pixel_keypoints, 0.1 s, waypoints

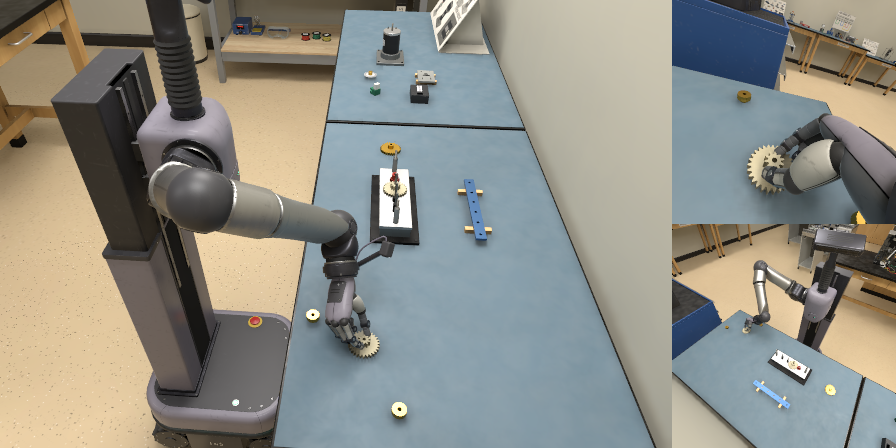R 48 205 896, 45 80 39, -46 58 -67, 8, tips 13 24 104, 13 52 105, 5 36 60, -8 34 54. Base. Camera 770, 0 -75 -66

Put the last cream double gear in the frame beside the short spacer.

R495588491528657490523671495t501514496i502487496m500500497r500500497 B499501500
